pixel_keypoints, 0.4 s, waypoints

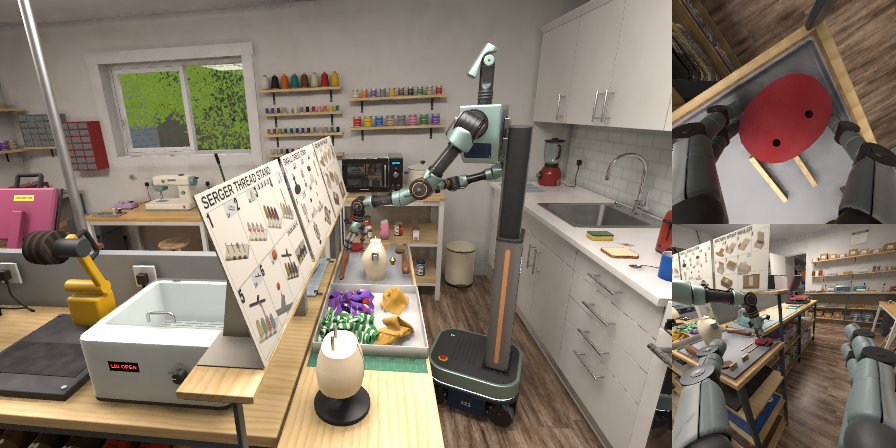R 489 -212 2090, -93 14 -33, -36 -26 90, 126, tips 0 -75 146, 12 74 147, -12 74 147. L 100 111 1883, -8 89 45, 66 -29 69, 94, tips 0 58 146, 12 -51 147, -12 -55 146. Base. Camera 692, -4 -96 -29

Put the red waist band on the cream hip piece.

R600441500t500500500i500500500m500500500 L520500500524526496512535504t500461497i500530497m500537496 B500500500
